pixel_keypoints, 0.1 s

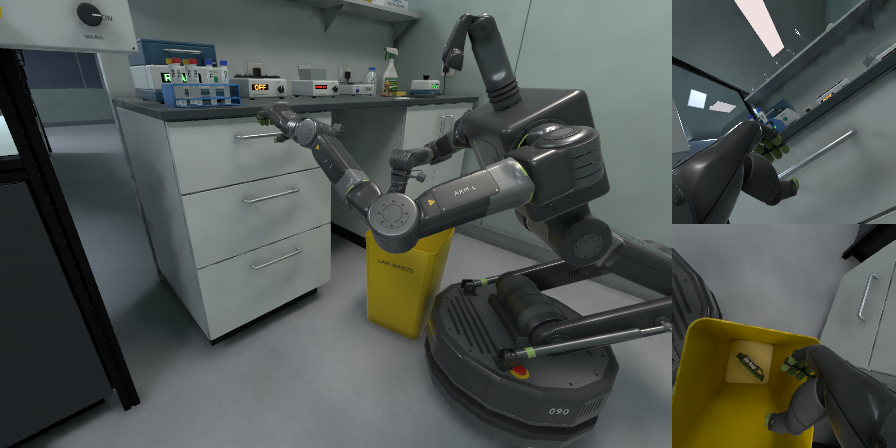R 255 -25 1180, 48 62 63, -73 68 -11, 64, tips 15 7 124, 21 87 126, 4 87 126, -13 87 122, -28 89 109. L -181 -274 911, -56 20 80, 35 94 0, 38, tips 15 -21 125, 21 -74 126, 4 -73 126, -12 -73 121, -28 -75 109. Camera 950, 1 -91 -42

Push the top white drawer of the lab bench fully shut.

R554457500572479500559498501t500499500i500500500m500500500r500500500l500500500 L463328473446371476440348476t500500500i500502500m500501500l500501500
